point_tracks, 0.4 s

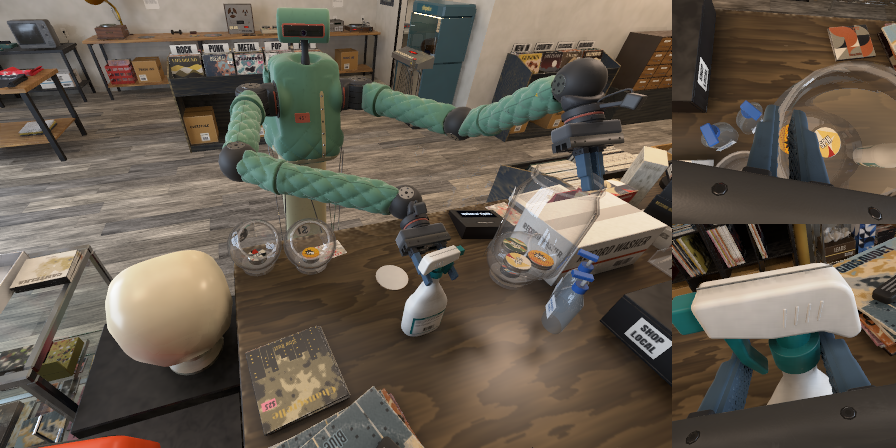R 228 115 671, 26 82 -51, -96 16 -23, 52. L 511 -78 611, 10 99 -3, -99 10 -6, 10. Camera 717, 1 -77 -63
0: (417.4, 230.0, 0.733)
1: (453.6, 272.2, 0.680)
2: (424.5, 278.9, 0.663)
10: (583.5, 124.4, 0.615)
11: (584.4, 184.3, 0.610)
12: (598.4, 182.9, 0.612)

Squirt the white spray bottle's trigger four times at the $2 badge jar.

0: (418.9, 228.7, 0.734)
1: (458.2, 270.1, 0.682)
2: (423.1, 278.1, 0.662)
10: (583.9, 123.2, 0.615)
11: (586.9, 182.9, 0.610)
12: (596.3, 182.0, 0.611)
